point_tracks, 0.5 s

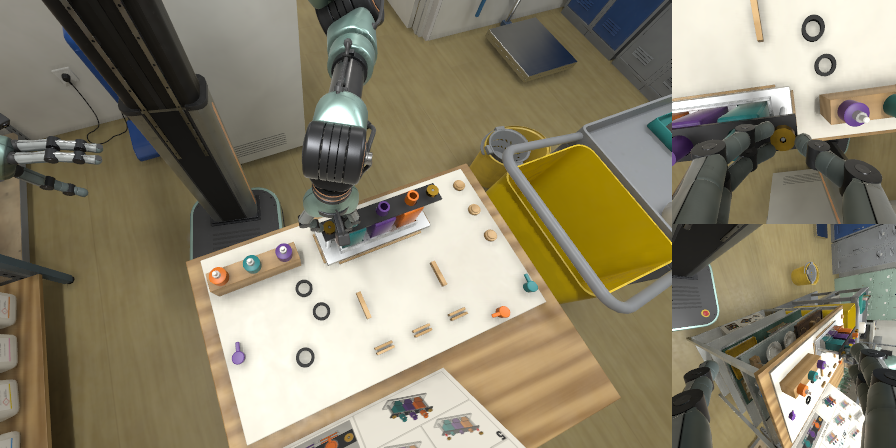R -459 -91 551, 71 11 70, 68 -37 -63, 126, tips 0 -75 146, 12 74 147, -12 74 147. L -13 2 587, -5 38 92, -98 17 -12, 19, tips 0 19 146, 12 -18 147, -12 -16 147. Base. Camera 692, 5 -38 -92
0: (-16.7, 155.2, 0.467)
1: (77.6, 190.5, 0.597)
2: (90.2, 152.2, 0.505)
3: (0.000, -0.075, 0.146)
4: (0.012, 0.074, 0.147)
5: (-0.012, 0.074, 0.147)
10: (330.3, 195.5, 0.476)
11: (318.2, 225.8, 0.584)
12: (337.9, 222.4, 0.589)
13: (0.000, 0.019, 0.146)
14: (0.012, -0.018, 0.147)
15: (-0.012, -0.016, 0.147)
base: (0.000, 0.000, 0.000)

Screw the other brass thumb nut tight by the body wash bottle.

0: (-16.9, 155.2, 0.467)
1: (77.4, 190.5, 0.597)
2: (90.0, 152.2, 0.505)
10: (330.5, 194.4, 0.477)
11: (324.8, 219.2, 0.590)
12: (331.1, 227.7, 0.584)
13: (0.000, 0.004, 0.141)
14: (0.012, -0.008, 0.143)
15: (-0.012, -0.008, 0.143)
